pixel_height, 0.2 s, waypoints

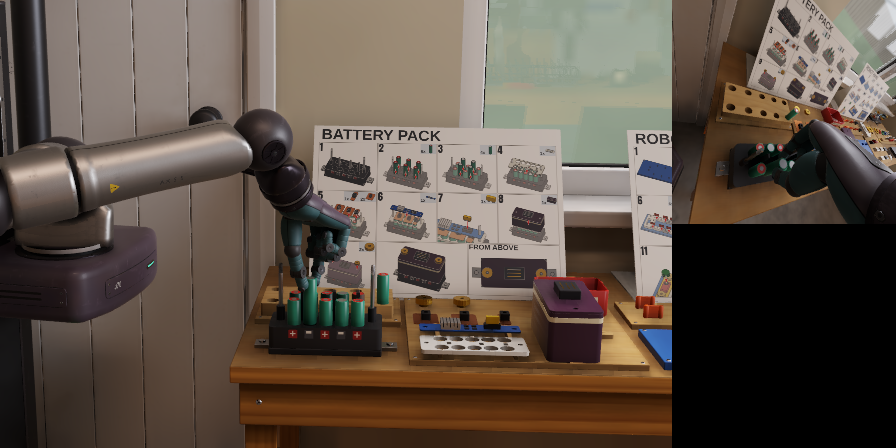R -32 379 1344, 2 100 1, 58 -1 82, 5, tips 16 33 124, 16 61 125, 7 45 63, -10 42 56, -22 41 51. Base. Camera 475, 0 22 98, 100 -1 0

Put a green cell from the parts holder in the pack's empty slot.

R308280093500500500495t501512497i502488496r500500500l500500500 B500500500
